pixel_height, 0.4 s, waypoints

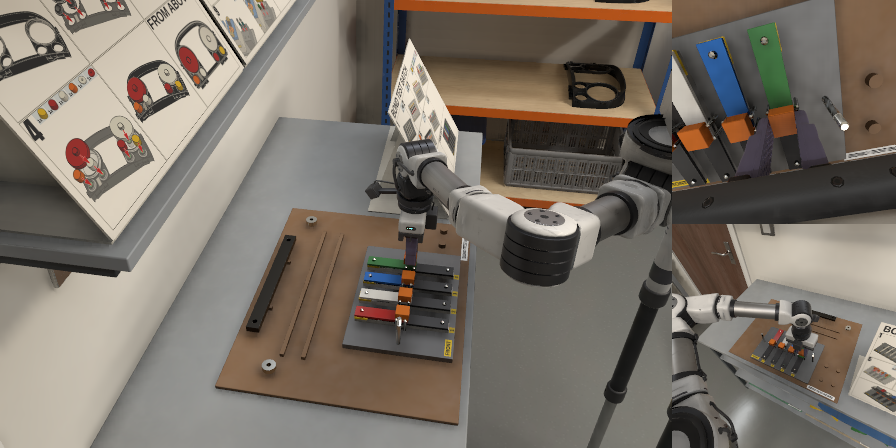R 135 847 1017, 0 100 0, 20 0 98, 24. Base. Camera 915, -1 60 80, 100 2 0

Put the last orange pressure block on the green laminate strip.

R411255064500500500491 B500500500
